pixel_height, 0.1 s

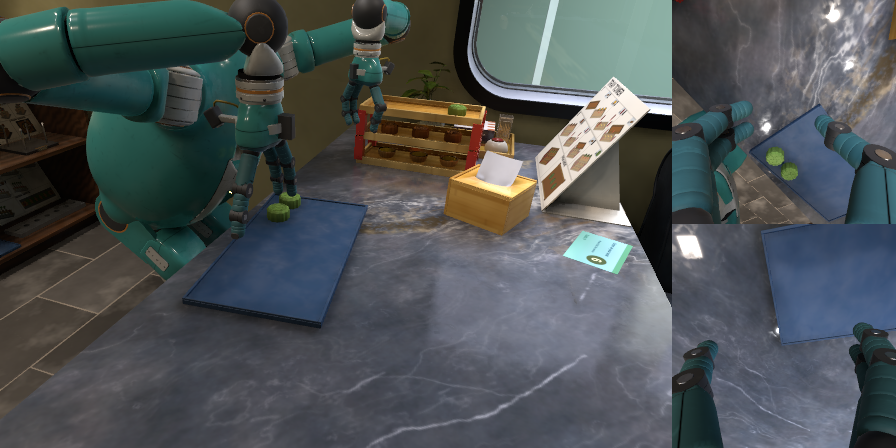R -91 285 606, 0 100 0, 32 0 95, 126, tips 0 -75 146, 12 74 147, -12 74 147. L 74 290 1090, 1 100 0, 59 0 -80, 60, tips 0 39 145, 12 -38 146, -12 -38 146. Base. Camera 472, 2 46 89, 100 -4 0

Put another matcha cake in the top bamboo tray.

R263204187 L346128169500495501501t500500500i500500500m500500500 B500500500
